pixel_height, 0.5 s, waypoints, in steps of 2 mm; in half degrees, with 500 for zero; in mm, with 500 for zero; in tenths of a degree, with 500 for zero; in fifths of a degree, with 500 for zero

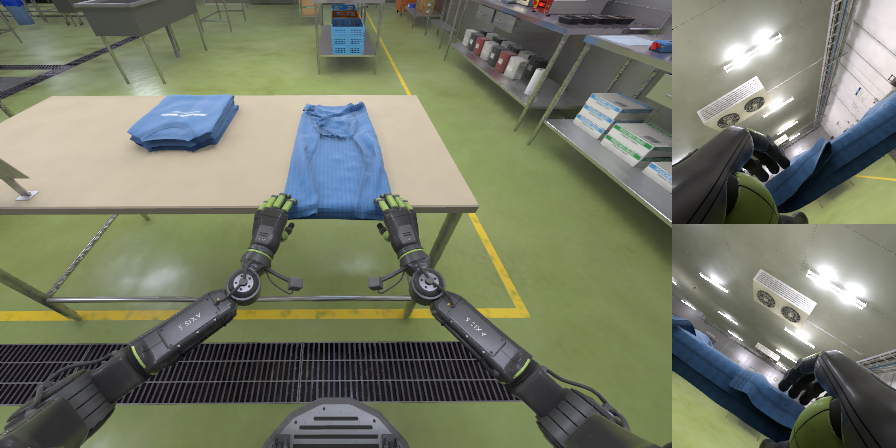R 115 473 474, -23 46 86, -12 -89 45, 53, tips 15 13 124, 21 82 125, 4 82 125, -12 80 122, -28 82 109. L -117 473 472, 23 46 86, -12 89 -45, 51, tips 15 -16 125, 21 -80 125, 4 -83 125, -12 -79 122, -27 -82 110. Base. Head 0 47. Camera 1261, 0 73 68, 100 0 0

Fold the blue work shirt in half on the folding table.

R379212396500500500487t500507500i500494500m500495500r500492500l500492500 L290212396500500500490t500498500i500505500m500507500r500506500l500503500 B500500500
